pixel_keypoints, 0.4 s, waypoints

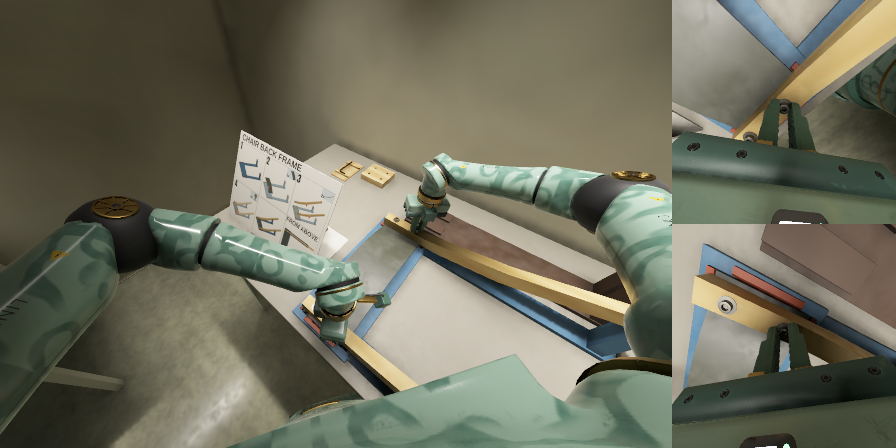R 255 12 706, 0 66 75, 100 1 -1, 12. L 3 233 514, 0 66 75, -17 74 -65, 12. Base. Head -14 49. Camera 607, 0 -66 -75

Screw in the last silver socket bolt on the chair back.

R591462500576502505583506495 L500619500499658504501642496 B500500500 E500500
